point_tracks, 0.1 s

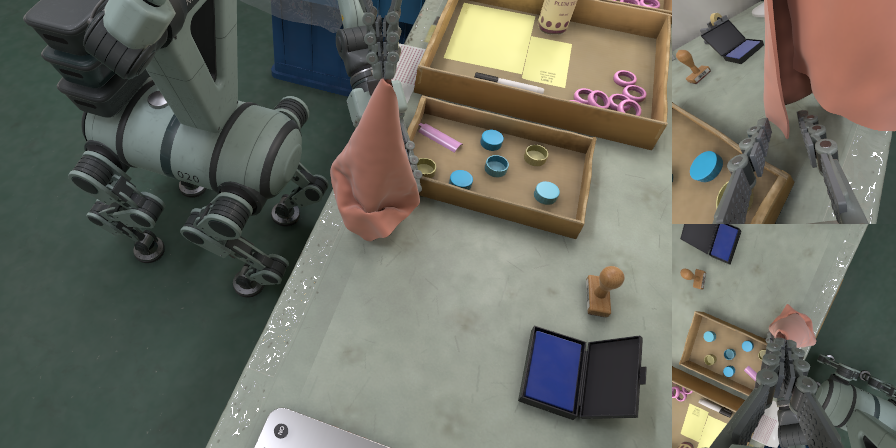R 59 -198 705, 10 76 64, -98 -5 22, 0. L 101 -62 913, 26 96 -8, -95 24 -18, 36. Camera 1500, 0 -60 -80
0: (377.7, -41.6, 0.629)
1: (391.5, 61.5, 0.703)
2: (375.2, 61.8, 0.708)
10: (378.4, 112.7, 0.923)
11: (381.8, 188.2, 0.908)
12: (414.7, 180.2, 0.918)

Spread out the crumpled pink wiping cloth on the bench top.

0: (377.7, -41.8, 0.629)
1: (391.3, 61.4, 0.703)
2: (375.2, 61.6, 0.707)
10: (379.0, 113.2, 0.923)
11: (393.1, 186.1, 0.911)
12: (404.8, 183.2, 0.914)
